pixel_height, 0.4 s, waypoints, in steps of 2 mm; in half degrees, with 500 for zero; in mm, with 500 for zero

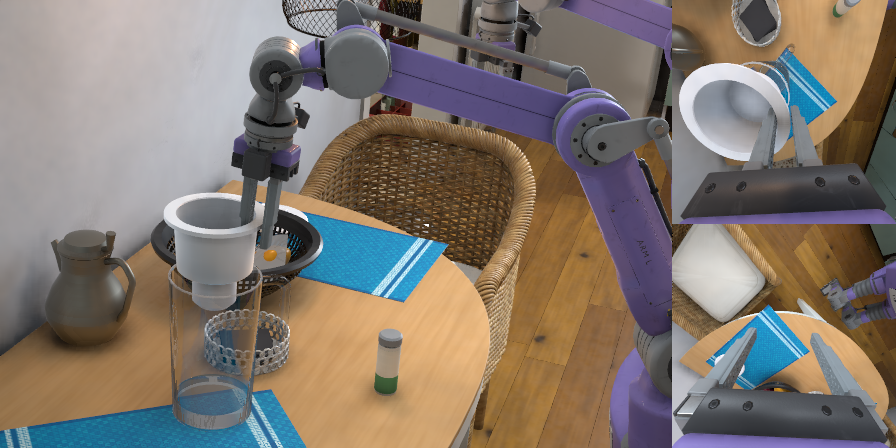R 326 635 2002, 0 100 0, 39 0 -92, 80. L -65 638 1381, -8 100 1, 93 8 -35, 19. Camera 1680, 3 41 91, 100 -7 0

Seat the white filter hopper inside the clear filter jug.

R486109522 L254259503500500500494
